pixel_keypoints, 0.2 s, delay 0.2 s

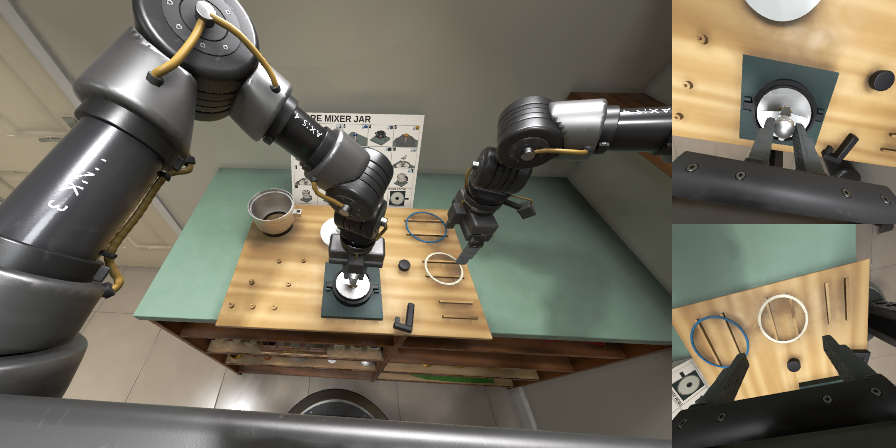R 290 41 591, 0 65 76, -5 76 -65, 96. L 42 118 580, 0 65 76, 100 8 -6, 25. Base. Camera 620, 0 -65 -76

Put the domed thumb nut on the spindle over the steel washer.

R640471500 L520528502529575501504571503 B500500500
